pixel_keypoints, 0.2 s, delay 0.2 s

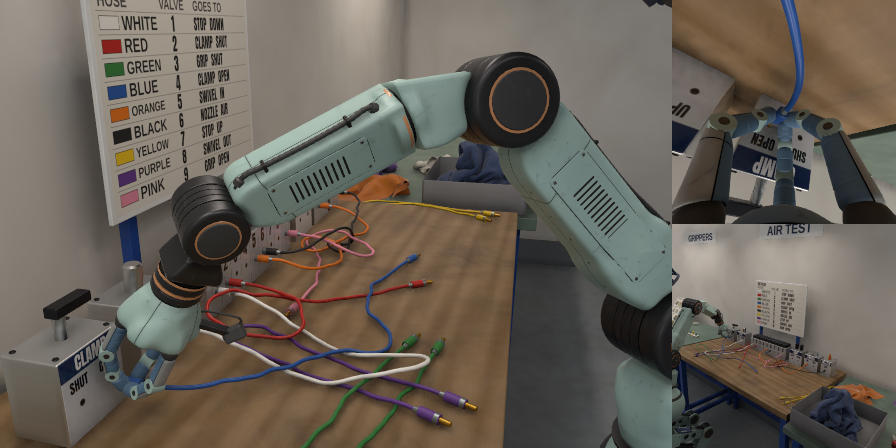R -253 194 748, -47 79 39, -28 29 -92, 5, tips 0 -18 145, 5 5 145, -5 4 145. Base. Camera 461, -1 -95 -30

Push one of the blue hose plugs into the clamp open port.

R325627502297724506281744497t500520490i476485480m524485479 B500500500
